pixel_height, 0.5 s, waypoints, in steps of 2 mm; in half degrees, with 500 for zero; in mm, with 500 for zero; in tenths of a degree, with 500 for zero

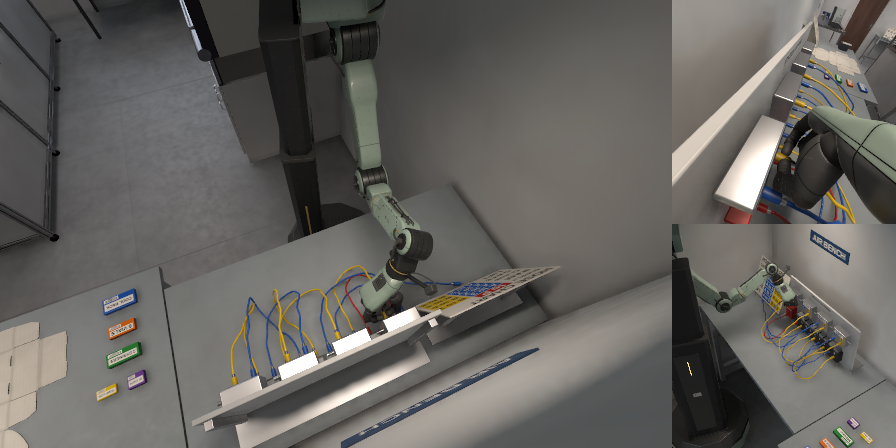R 128 921 211, 25 94 -25, -93 16 -34, 0, tips 22 44 128, 25 70 132, 8 54 76, -13 52 67. Base. Camera 1968, -1 87 48, 100 1 0

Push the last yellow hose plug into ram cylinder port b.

R385314523500500500506t500494500i498506499m500500500r500498501 B500500500
